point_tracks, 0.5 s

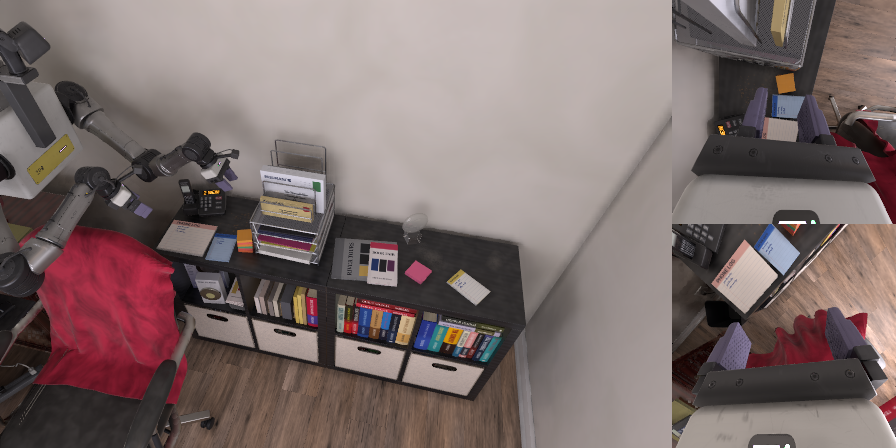R -650 -62 1373, 42 42 80, 68 44 -59, 94. L -381 -148 1483, 46 61 64, -21 78 -59, 40. Base. Camera 2090, 1 -68 -73
0: (107.1, 186.3, 1.277)
1: (131.8, 197.1, 1.407)
2: (145.5, 211.5, 1.340)
10: (206.1, 157.6, 1.406)
11: (225.4, 187.6, 1.465)
12: (231.3, 175.5, 1.500)
base: (0.000, 0.000, 0.000)

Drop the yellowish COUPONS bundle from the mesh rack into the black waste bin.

0: (107.5, 186.0, 1.277)
1: (132.0, 196.9, 1.407)
2: (145.8, 211.2, 1.340)
10: (206.2, 157.4, 1.406)
11: (225.5, 187.4, 1.465)
12: (231.5, 175.3, 1.501)
base: (0.121, -0.003, 0.004)
